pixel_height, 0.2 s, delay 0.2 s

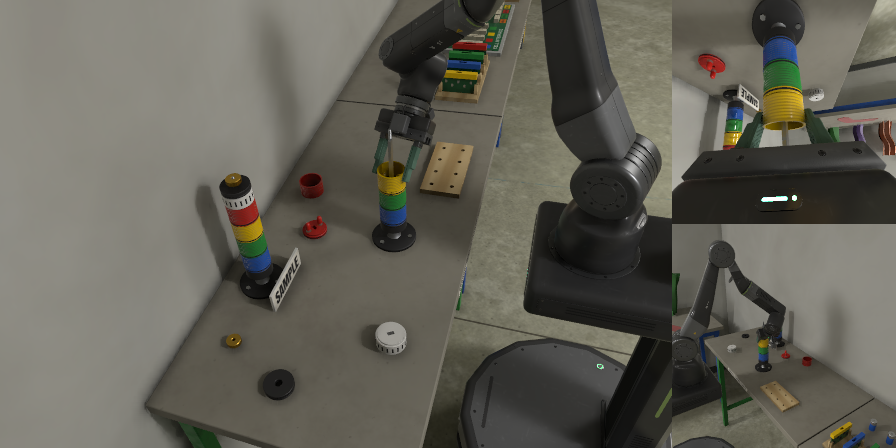R 41 725 909, -36 72 -60, 86 0 -51, 56. Base. Camera 911, -7 69 72, 99 10 0

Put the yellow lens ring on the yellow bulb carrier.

R391173181500500500515 B500500500
